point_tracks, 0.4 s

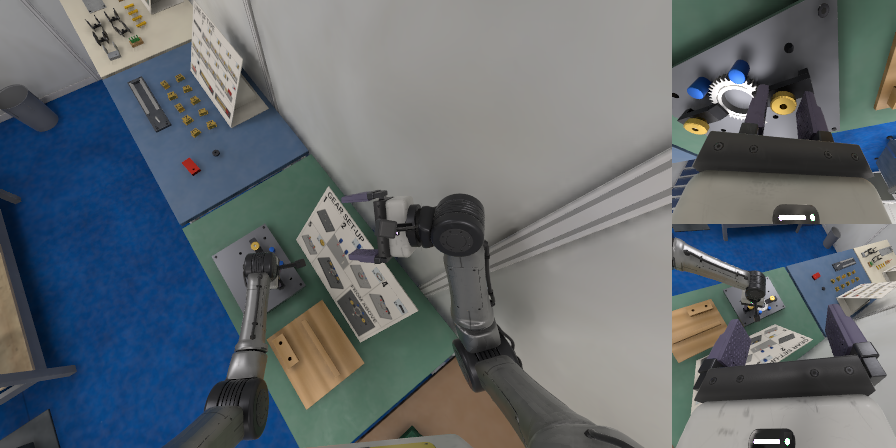R 35 5 507, -87 2 50, -13 -98 -18, 94. L -203 178 917, 1 37 93, 7 93 -37, 37. Base. Camera 989, 0 -36 -93
0: (421.3, 224.5, 0.447)
1: (357.8, 255.8, 0.517)
2: (350.5, 195.0, 0.497)
10: (264.8, 269.0, 0.805)
11: (273.6, 285.4, 0.906)
12: (273.9, 268.2, 0.927)
base: (0.000, 0.000, 0.000)

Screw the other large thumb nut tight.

0: (421.4, 224.5, 0.447)
1: (357.8, 255.7, 0.517)
2: (350.6, 195.0, 0.497)
10: (265.0, 268.8, 0.805)
11: (277.1, 284.3, 0.907)
12: (270.6, 268.9, 0.926)
